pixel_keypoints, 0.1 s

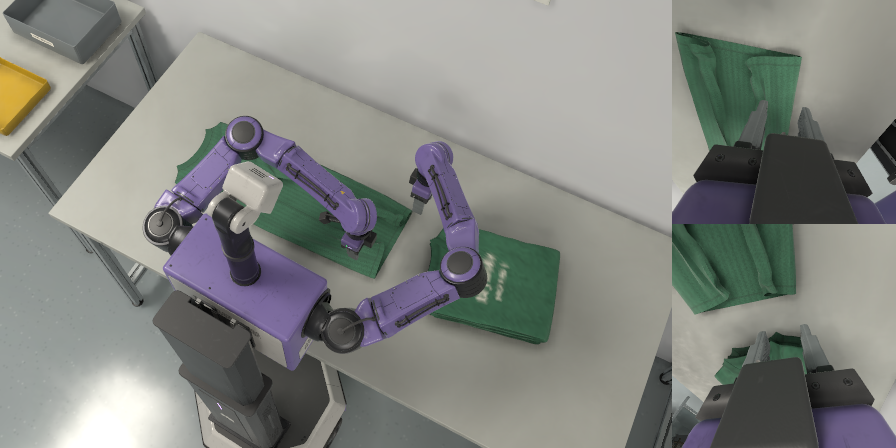R 237 -61 1882, -3 49 87, 50 -74 44, 46. L 59 60 1819, 3 39 92, -50 81 -32, 46. Base. Camera 2582, 1 -45 -89

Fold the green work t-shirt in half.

R585430516573479515584453515 L529520510522559509534529509 B500500500
